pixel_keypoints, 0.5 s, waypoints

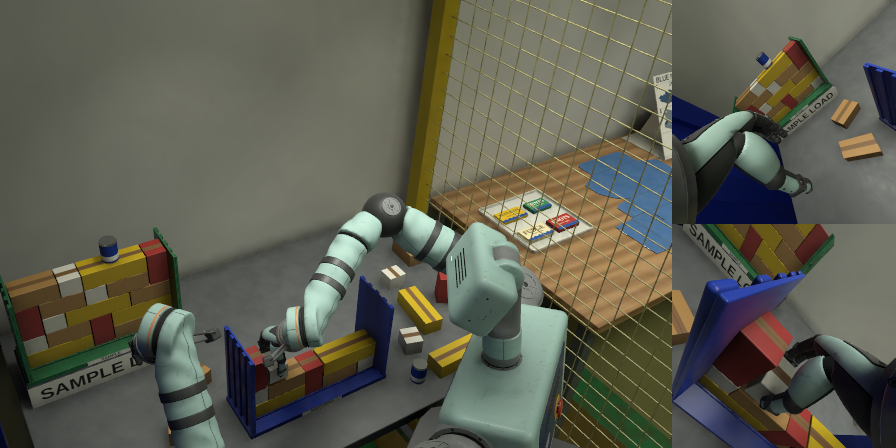R -129 284 1423, -6 81 58, -53 -52 67, 45, tips 13 9 104, 18 67 105, 4 67 105. L -313 252 1194, -5 81 59, 65 48 -59, 63, tips 13 -2 105, 18 -77 105, 3 -77 105. Base. Camera 1188, 5 -82 -58

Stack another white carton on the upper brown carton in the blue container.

R435645502443726501427692504t500499500i500501500m500502500 L312641501332739499306693502t500499500i500500500m500500500
